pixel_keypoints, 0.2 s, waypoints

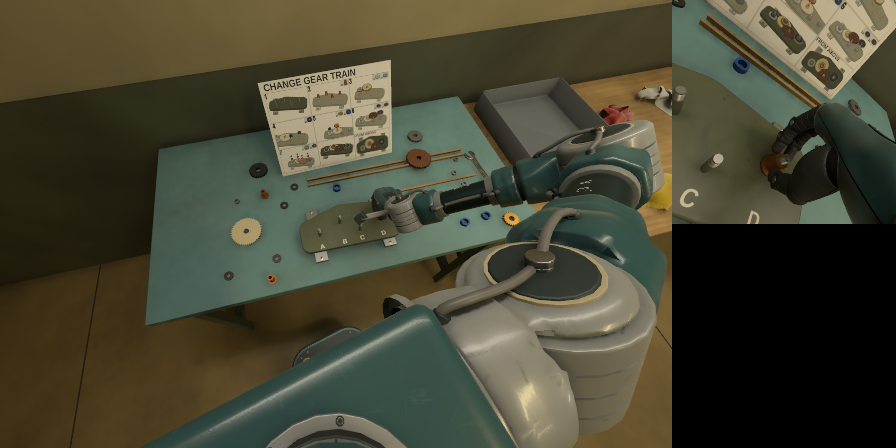R 135 -37 808, 3 40 91, -16 -90 40, 17, tips 15 31 124, 24 62 125, 6 63 125, -10 43 56, -22 42 51. Base. Camera 1616, 0 -44 -90

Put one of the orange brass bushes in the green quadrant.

R547451500543492496540470503t500494500i500507500m500507500r500498504l500498503
